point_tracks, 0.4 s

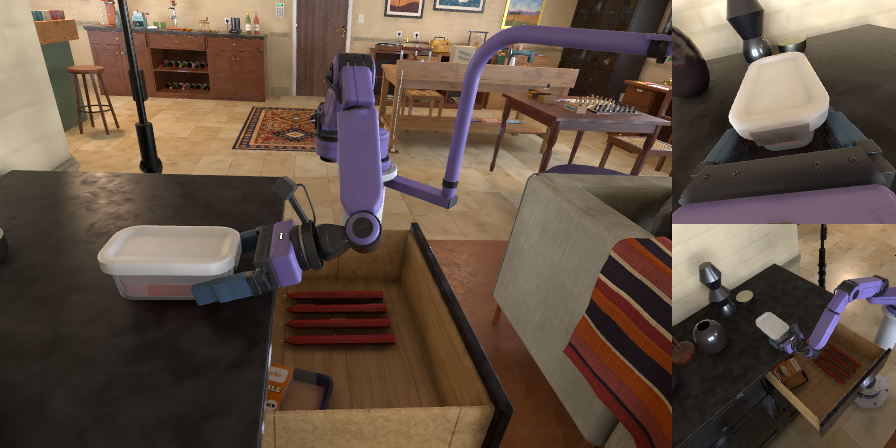R -172 63 553, -97 24 6, -6 -48 88, 94. Camera 594, 6 -88 -48
0: (294.6, 248.4, 0.546)
1: (202.0, 294.6, 0.503)
2: (219.2, 246.7, 0.603)

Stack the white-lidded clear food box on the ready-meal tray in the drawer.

0: (294.8, 248.7, 0.546)
1: (206.9, 281.6, 0.527)
2: (215.7, 256.8, 0.579)
